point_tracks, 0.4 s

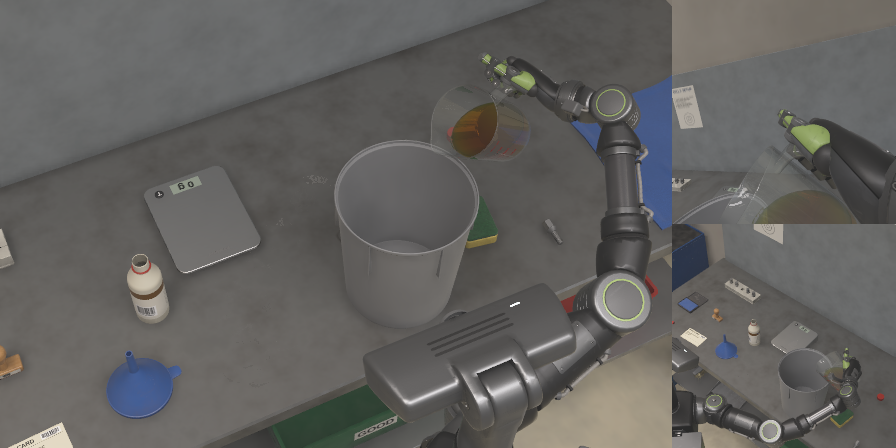R 233 -206 1671, -84 36 40, -25 -92 31, 0, tips 62 87 73, 25 50 64, 6 53 60, -14 51 58, -33 49 54. Camera 1637, 0 -59 -81
0: (550.4, 62.1, 1.624)
1: (482.8, 99.4, 1.668)
2: (479.1, 88.4, 1.675)
3: (0.062, 0.087, 0.073)
4: (0.025, 0.050, 0.064)
5: (0.006, 0.053, 0.060)
6: (-0.014, 0.051, 0.058)
7: (-0.033, 0.049, 0.054)

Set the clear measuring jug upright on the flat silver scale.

0: (551.5, 63.0, 1.624)
1: (484.4, 100.6, 1.671)
2: (480.7, 89.6, 1.677)
3: (0.061, 0.087, 0.073)
4: (0.025, 0.050, 0.062)
5: (0.006, 0.054, 0.058)
6: (-0.014, 0.052, 0.057)
